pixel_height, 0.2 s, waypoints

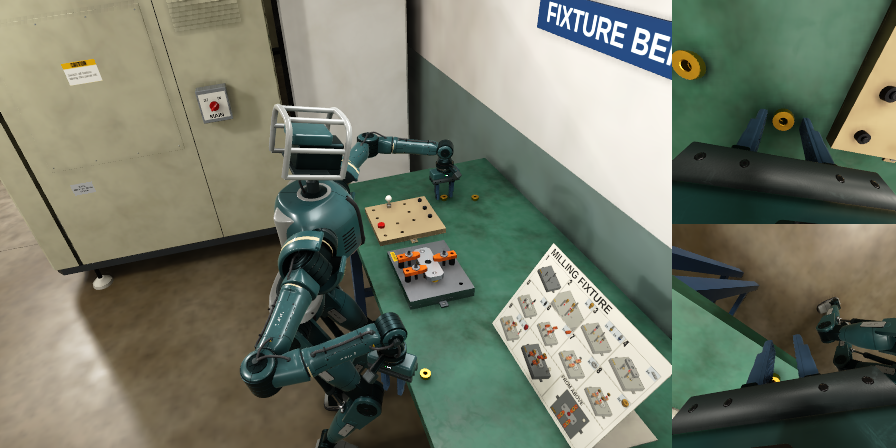R 33 1019 729, -1 100 0, -89 -1 46, 27. L 331 1061 1656, 0 100 0, -98 0 -18, 46. Base. Camera 1085, -6 57 82, 99 11 0

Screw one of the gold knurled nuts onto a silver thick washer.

L443195018 B500500500
